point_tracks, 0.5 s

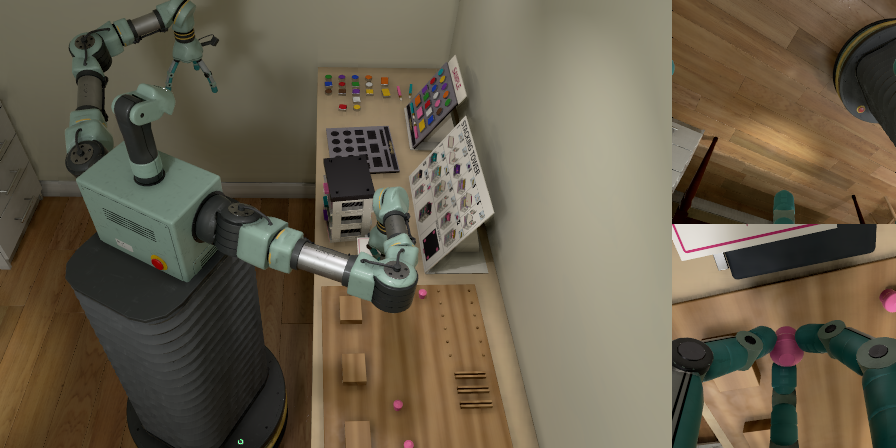R 130 109 1619, -2 67 74, 76 49 -42, 16, tips 0 -14 146, 15 9 146, -14 8 146. L -452 -453 1866, -2 67 74, 88 36 -31, 142, tips 0 82 147, 71 -41 147, -71 -41 147. Base. Camera 1391, 2 -67 -74
0: (386.1, 233.7, 1.531)
1: (377.2, 259.2, 1.627)
2: (387.6, 265.9, 1.612)
3: (0.000, -0.014, 0.146)
4: (0.015, 0.009, 0.146)
5: (-0.014, 0.008, 0.146)
10: (186.0, 46.3, 1.777)
11: (213.1, 87.7, 1.841)
12: (171.9, 72.9, 1.890)
13: (0.000, 0.082, 0.147)
14: (0.071, -0.041, 0.147)
15: (-0.071, -0.041, 0.147)
base: (0.000, 0.000, 0.000)

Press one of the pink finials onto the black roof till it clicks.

0: (384.7, 229.6, 1.537)
1: (378.1, 256.6, 1.630)
2: (384.1, 260.6, 1.621)
3: (0.000, 0.007, 0.134)
4: (-0.011, -0.006, 0.128)
5: (0.012, -0.007, 0.128)
10: (186.1, 46.3, 1.777)
11: (213.1, 87.7, 1.841)
12: (172.0, 72.9, 1.891)
